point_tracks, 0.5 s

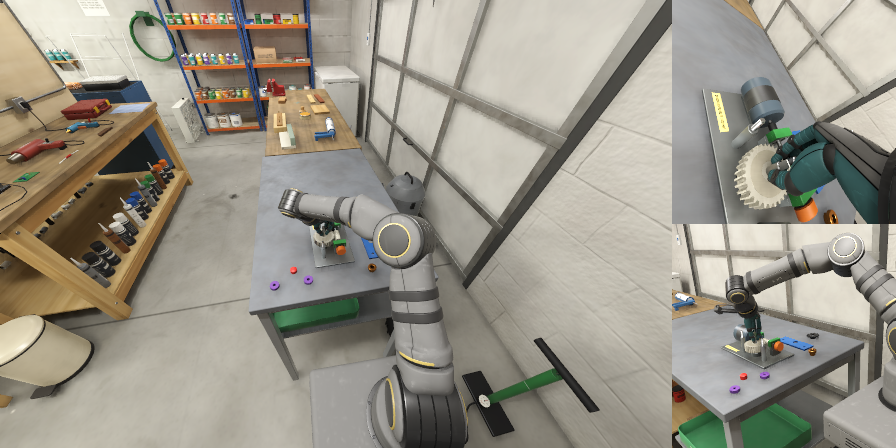R -42 27 772, 0 72 69, 75 -46 48, 4, tips 13 29 104, 20 47 105, 5 46 105. Base. Camera 627, 0 -72 -69
0: (321.5, 203.7, 0.689)
1: (320.0, 232.6, 0.766)
2: (325.5, 229.3, 0.778)
3: (0.013, 0.029, 0.104)
4: (0.020, 0.047, 0.105)
5: (0.005, 0.046, 0.105)
base: (0.000, 0.000, 0.000)

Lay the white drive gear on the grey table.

0: (321.3, 200.5, 0.680)
1: (320.4, 229.8, 0.758)
2: (324.9, 227.0, 0.768)
3: (0.013, 0.042, 0.100)
4: (0.019, 0.040, 0.103)
5: (0.005, 0.039, 0.102)
